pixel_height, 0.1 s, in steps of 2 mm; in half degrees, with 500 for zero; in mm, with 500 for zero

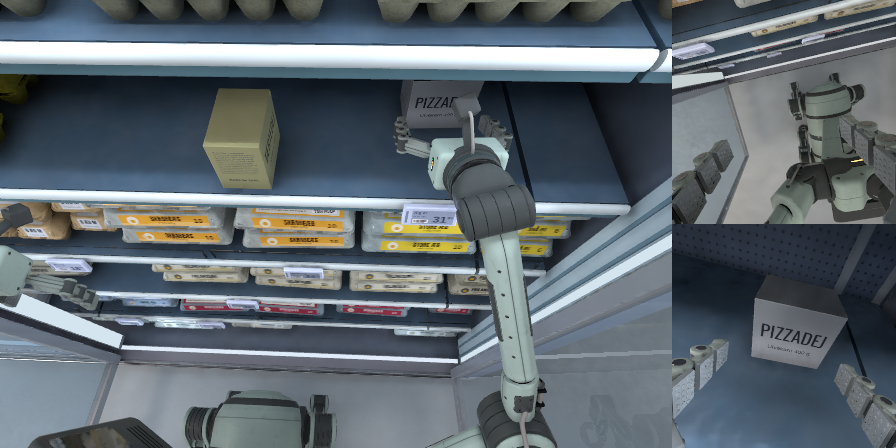R 157 440 419, -1 41 91, 100 0 1, 116. L -454 569 174, 0 100 0, 100 0 -4, 116. Camera 1687, -2 88 48, 100 2 0

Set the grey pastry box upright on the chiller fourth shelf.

R440121624501501500500 L054301559
